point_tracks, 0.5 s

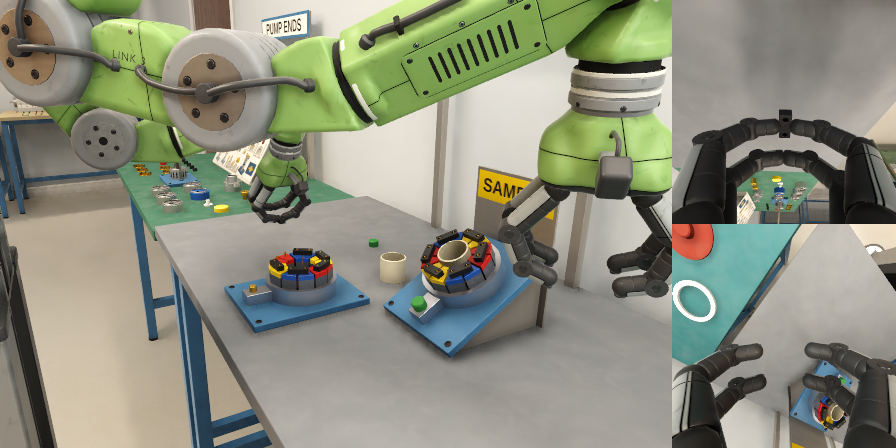R 212 49 434, 6 90 42, -93 -10 34, 40, tips 18 -28 131, 18 28 131, -18 27 130, -18 -27 130. L -122 -16 1024, -19 78 60, -86 16 -48, 7, tips 19 12 131, 18 -11 131, -18 -6 130, -18 6 130. Base. Camera 1263, -1 -95 -31
0: (603.7, 144.8, 0.384)
1: (620.2, 284.8, 0.424)
2: (543.2, 275.2, 0.445)
3: (0.018, -0.028, 0.131)
4: (0.018, 0.028, 0.131)
5: (-0.018, 0.027, 0.130)
6: (-0.018, -0.027, 0.130)
10: (281.9, 165.0, 0.952)
11: (268.5, 216.2, 1.018)
12: (280.9, 214.1, 1.031)
13: (0.019, 0.012, 0.131)
14: (0.018, -0.011, 0.131)
15: (-0.018, -0.006, 0.130)
16: (-0.018, 0.006, 0.130)
base: (0.000, 0.000, 0.000)

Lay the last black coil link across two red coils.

0: (603.6, 144.7, 0.383)
1: (620.1, 284.7, 0.424)
2: (543.2, 275.2, 0.444)
4: (0.018, 0.029, 0.131)
10: (271.4, 164.2, 0.867)
11: (273.6, 218.2, 0.944)
12: (284.2, 218.5, 0.942)
13: (0.019, 0.008, 0.128)
14: (0.018, -0.005, 0.127)
15: (-0.018, -0.001, 0.127)
16: (-0.018, 0.001, 0.127)
